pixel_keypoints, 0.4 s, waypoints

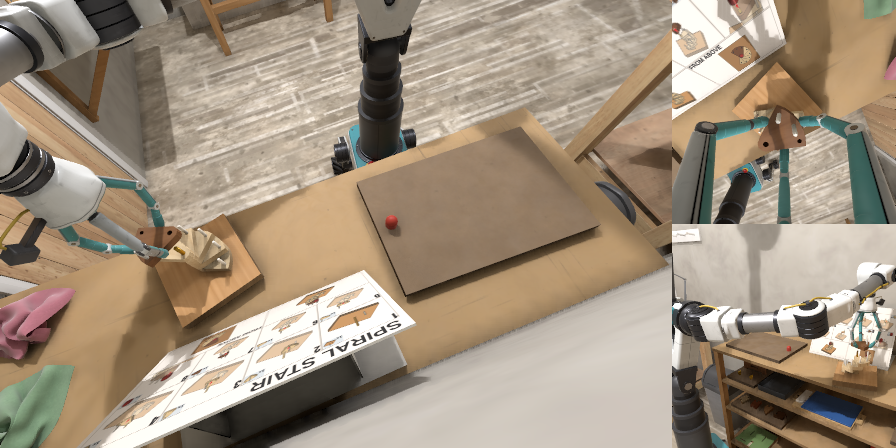R -314 31 517, 10 41 90, -77 -54 34, 50, tips 0 -32 198, 27 16 199, -27 16 199. Base. Camera 621, -10 -43 -90

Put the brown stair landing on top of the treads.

R248491499317551503299524494t500517496i476484492m525485492 B500500500
